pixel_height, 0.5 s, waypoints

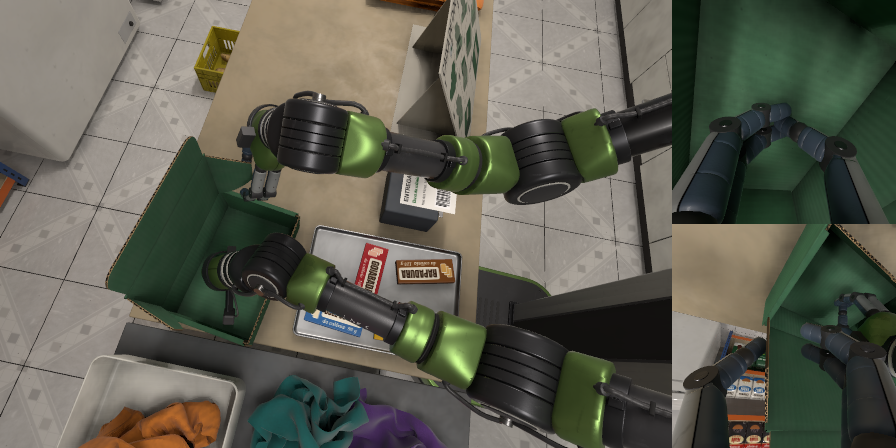R -119 551 281, -41 91 -9, 27 3 -96, 33, tips 0 -26 145, 12 25 147, -12 25 147. L -167 711 135, -16 98 9, -99 -17 2, 0, tips 0 -1 141, 12 -2 143, -12 -1 145. Base. Camera 727, 5 94 34, 100 -5 0

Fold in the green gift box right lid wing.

R227191189476526512499t500502500i500500500m500500500 L235280001501500498500t500483489i500513494m500515492 B500500500
